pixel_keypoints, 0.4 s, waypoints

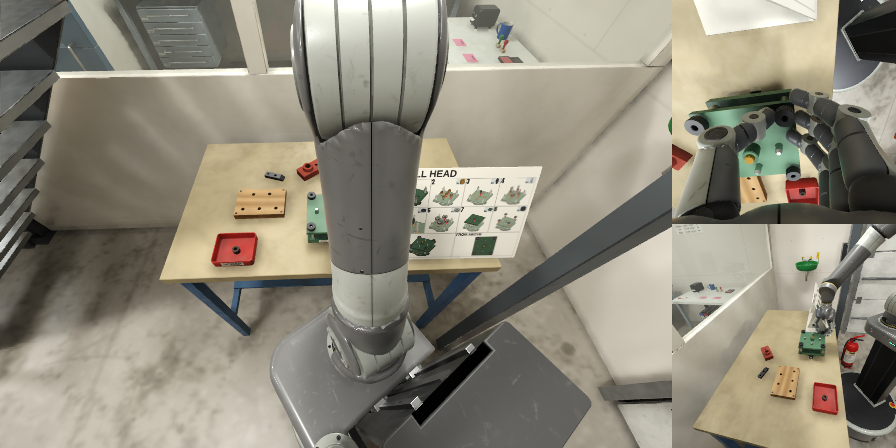R 49 -3 823, 0 57 82, -14 81 -57, 23, tips 0 -23 176, 30 15 177, 0 23 179, -30 14 176. Base. Head -36 55. Camera 796, 0 -57 -82

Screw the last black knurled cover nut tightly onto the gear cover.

R517459500516487503514507496t500495500i500505500m500505500r500505500 B500500500
